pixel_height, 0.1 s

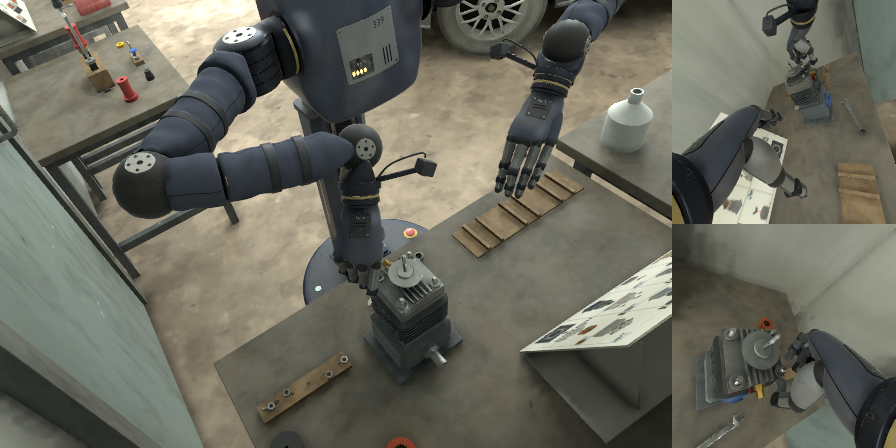R -45 690 492, 0 100 0, -13 0 -99, 18, tips 17 24 106, 17 70 108, 6 43 74, -10 40 66, -22 39 60. L 215 647 667, -14 98 -13, 50 18 85, 96, tips 15 14 122, 21 -109 123, 4 -109 124, -13 -109 121, -28 -107 100. Base. Camera 894, -12 74 66, 99 16 0

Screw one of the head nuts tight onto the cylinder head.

R374278204500483500501t500500500i500500500m500500499r500500499l500500500 L512169248t500500500i500500500r500500500l500500499 B500500500
